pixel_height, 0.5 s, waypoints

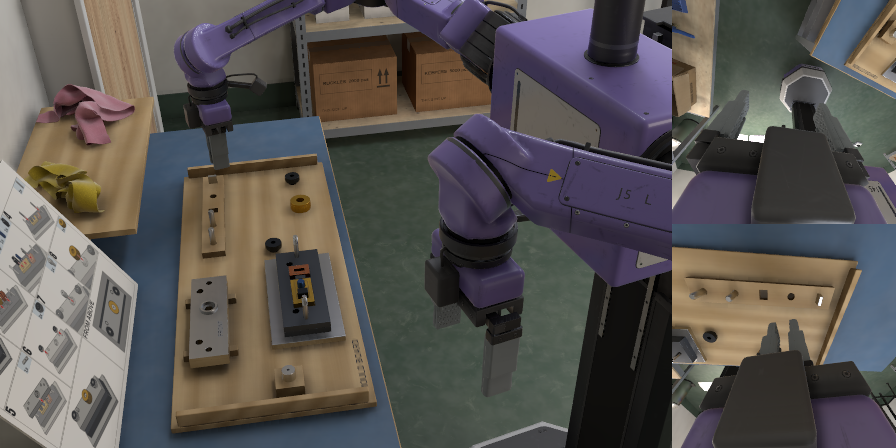R -250 727 1277, 1 100 -1, -37 1 93, 17. L 107 568 594, 0 100 0, -35 0 94, 94. Base. Camera 837, -3 57 82, 100 5 0

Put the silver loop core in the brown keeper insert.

R209163066501528500500 L470346269 B500500500
